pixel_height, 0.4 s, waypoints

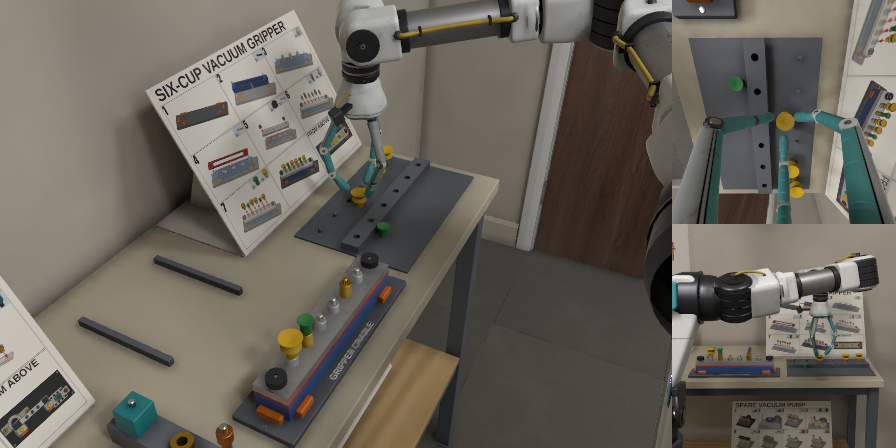R 31 613 961, 0 100 0, -52 0 86, 36, tips 0 -25 199, 21 12 199, -21 12 199. Base. Camera 659, -1 59 81, 100 2 0

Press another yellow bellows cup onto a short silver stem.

R358192029500500500506t500498500i503501500m497501500 B500500500
